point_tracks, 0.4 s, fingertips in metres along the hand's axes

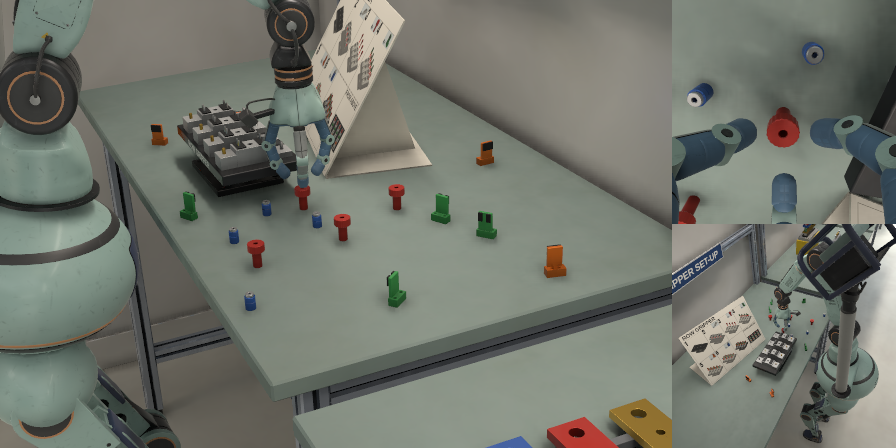R -56 -84 1710, 6 90 43, -11 -42 90, 41, tips 0 -29 146, 25 14 147, -24 14 147. Base. Camera 724, -6 -90 -43
0: (294.7, 100.0, 1.658)
1: (301.9, 178.1, 1.683)
2: (298.8, 163.7, 1.738)
3 thumb: (0.000, -0.029, 0.146)
4 index: (0.025, 0.014, 0.147)
5 middle: (-0.024, 0.014, 0.147)
base: (0.000, 0.000, 0.000)

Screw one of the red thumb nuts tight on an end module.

0: (296.1, 112.0, 1.666)
1: (302.9, 188.0, 1.696)
2: (300.4, 176.2, 1.740)
3 thumb: (0.000, -0.020, 0.147)
4 index: (0.017, 0.010, 0.146)
5 middle: (-0.017, 0.010, 0.147)
